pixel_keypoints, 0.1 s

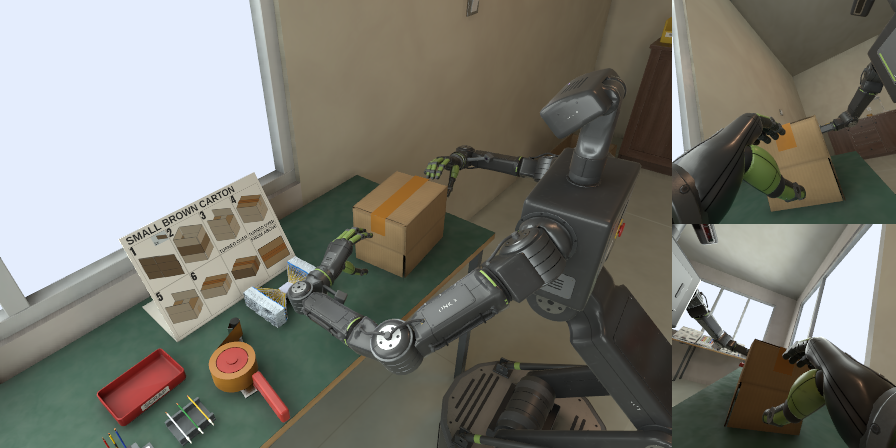R 344 -128 1539, -36 85 -37, -53 -52 -67, 83, tips 15 -2 124, 21 95 125, 4 95 125, -12 96 122, -27 96 106. L 79 79 1275, 72 1 70, -9 99 7, 83, tips 15 3 125, 21 -96 125, 4 -96 125, -13 -96 121, -28 -96 106. Base. Camera 942, -6 -81 -58

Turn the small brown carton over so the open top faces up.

R610419505605477500592443499t500500499m500499500r500500500l500501499 L505557536536576535537518529t500500500i500500500m500500500r500500500l500500500 B500500500
